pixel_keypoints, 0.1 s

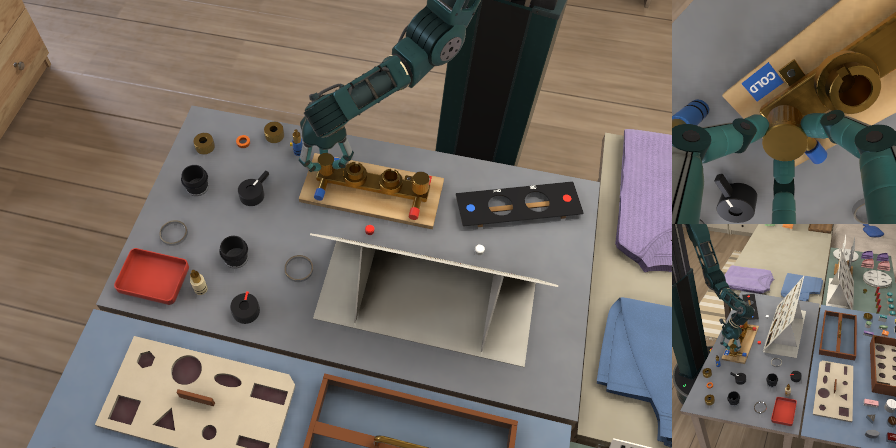R -23 -139 1554, 3 52 85, 15 84 -52, 30, tips 0 -23 152, 21 12 152, -19 11 152. Base. Camera 1321, -3 -52 -85

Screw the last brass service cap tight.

R486352500488395497489414502t500512495i485490493m514492493 B500500500
